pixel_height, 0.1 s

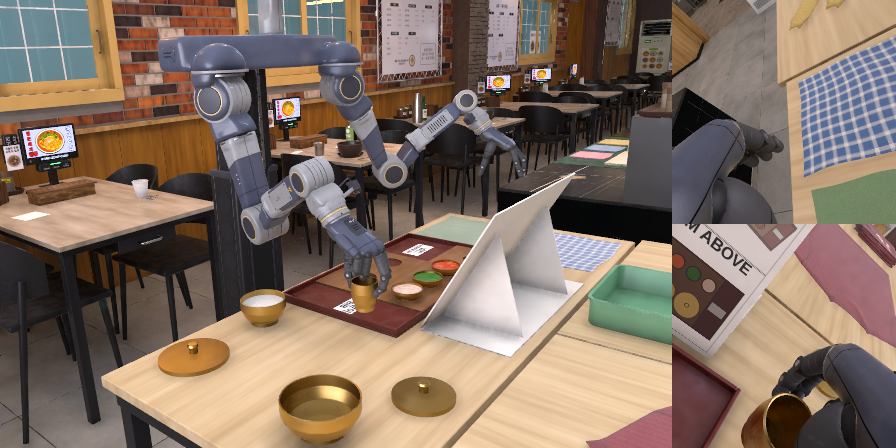R 43 437 1047, 0 100 0, 79 0 -62, 45, tips 15 14 124, 24 74 126, 6 76 125, -10 42 56, -22 41 51. L 481 363 1711, 0 100 0, -94 0 35, 96, tips 15 12 123, 21 -106 124, 4 -106 125, -13 -107 122, -28 -104 102. Base. Camera 547, -1 28 96, 100 4 0

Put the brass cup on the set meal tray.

R371275114500497500485t501519497i499492499m500490498r500500500l500500500 L500172183 B500500500
